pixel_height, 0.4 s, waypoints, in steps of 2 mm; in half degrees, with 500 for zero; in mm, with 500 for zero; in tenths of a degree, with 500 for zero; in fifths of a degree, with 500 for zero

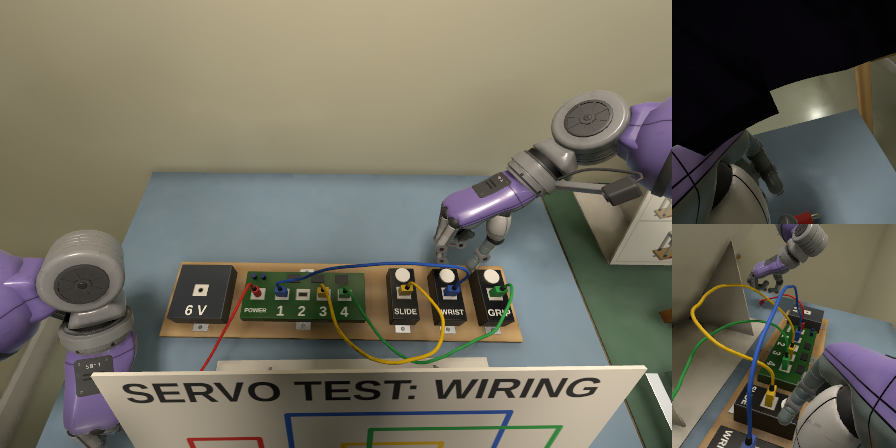R 182 415 186, -4 91 -41, -100 -3 3, 14, tips 16 27 124, 15 68 125, 6 44 74, -10 40 66. L -302 480 7, -26 96 -6, -23 0 97, 10, tips 18 -29 107, 18 -65 108, 6 -44 74, -10 -40 66. Base. Head 0 59. Camera 1340, 0 86 52, 100 0 0

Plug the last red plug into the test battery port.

R458261462500500500501t501500500i500500500m500500500r500500500 L131404409500502501501t500500500i500500500m500500499r500500499 B500500500
